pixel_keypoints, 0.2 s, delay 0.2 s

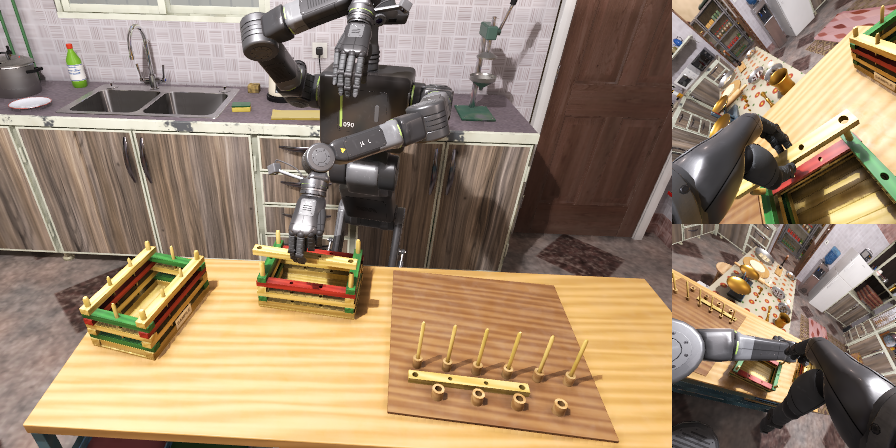R 54 -335 1091, -1 84 54, -26 52 -81, 96, tips 15 -12 123, 21 106 124, 4 106 125, -13 107 122, -28 104 102. L -81 70 1056, -2 84 54, 20 -52 83, 18, tips 15 -30 124, 24 -62 125, 6 -62 126, -10 -42 56, -22 -42 51. Base. Camera 806, 2 -84 -54

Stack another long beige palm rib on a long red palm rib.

R524213500527283500517302500t500500500 L464484507467545501464554512t501489497i499506498m500506498r500500500l500500500 B500500500
